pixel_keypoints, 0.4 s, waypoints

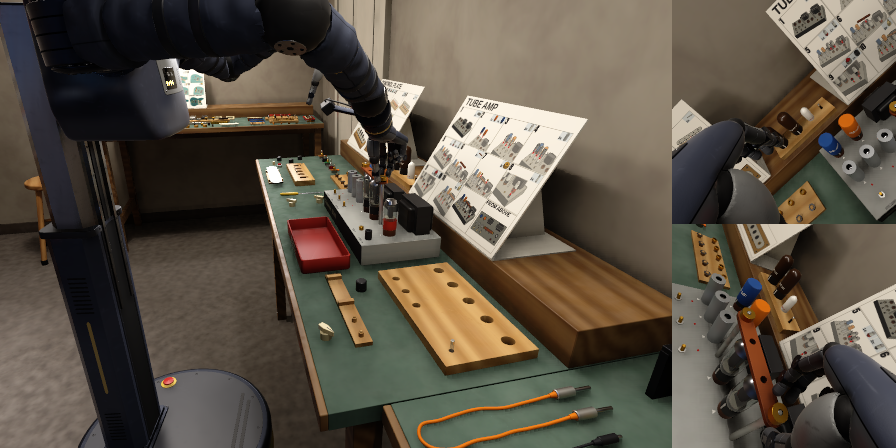R 106 -116 986, 5 89 46, 46 -43 78, 31, tips 15 24 124, 23 70 125, 6 70 125, -10 40 66, -21 39 60. L -17 -351 1204, 0 92 38, -100 2 -6, 96, tips 15 12 123, 21 -106 124, 4 -106 125, -13 -107 122, -28 -104 102. Base. Camera 450, 0 -92 -38

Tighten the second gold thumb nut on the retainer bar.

R547348498545431494545417505t500500500i500500500m500500500r500500500l500500500 L493248500 B500500500
